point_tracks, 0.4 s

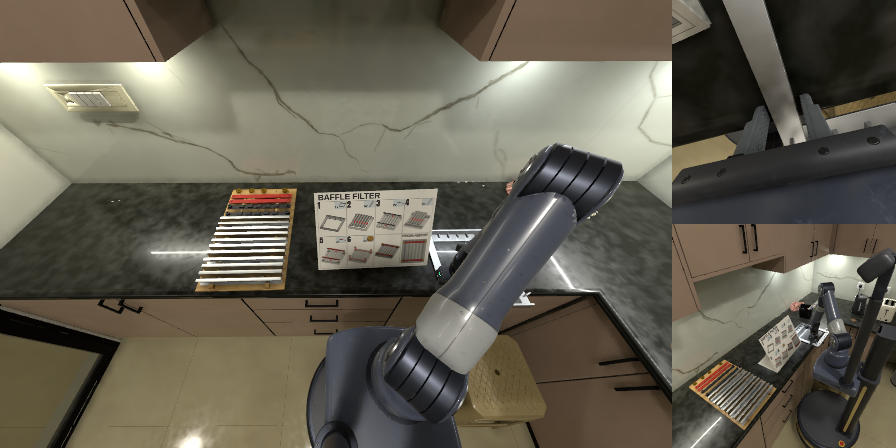R 390 227 804, 0 62 79, 100 -1 0, 40. Base. Head 0 52. Camera 787, 0 -62 -78
0: (458.1, 271.1, 0.710)
1: (435.4, 286.2, 0.804)
2: (452.1, 286.1, 0.805)
base: (0.000, 0.000, 0.000)
head: (0.000, 0.899)

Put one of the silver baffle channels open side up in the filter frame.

0: (464.8, 265.0, 0.677)
1: (440.3, 281.5, 0.771)
2: (457.7, 281.3, 0.772)
head: (-0.001, 0.898)
